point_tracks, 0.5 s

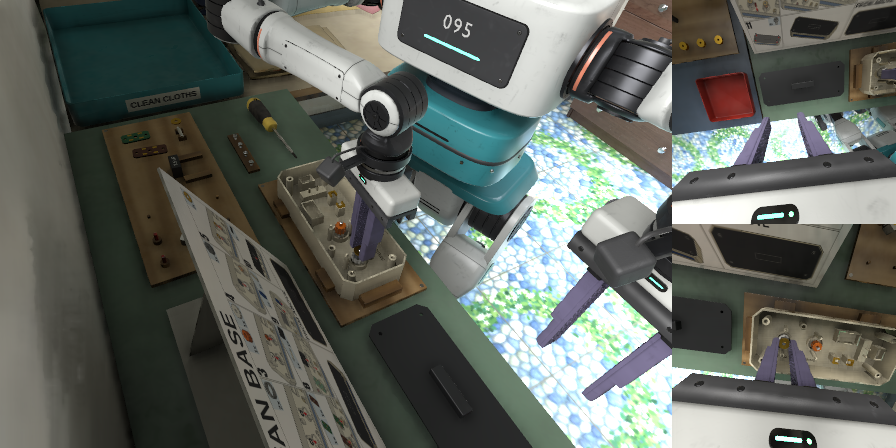R 42 35 699, -9 66 74, -47 -68 56, 19. L 237 135 439, -9 67 74, -47 -68 56, 50. Base. Camera 583, 9 -67 -74
0: (373.7, 190.4, 0.610)
1: (368.0, 253.8, 0.688)
2: (355.6, 236.3, 0.710)
10: (647.3, 292.1, 0.351)
11: (547.5, 330.1, 0.459)
12: (602.1, 390.1, 0.420)
base: (0.000, 0.000, 0.000)

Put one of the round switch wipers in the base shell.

0: (373.4, 192.0, 0.613)
1: (364.8, 250.8, 0.696)
2: (358.3, 241.6, 0.707)
10: (647.6, 292.0, 0.350)
11: (547.6, 330.0, 0.459)
12: (602.2, 390.1, 0.420)
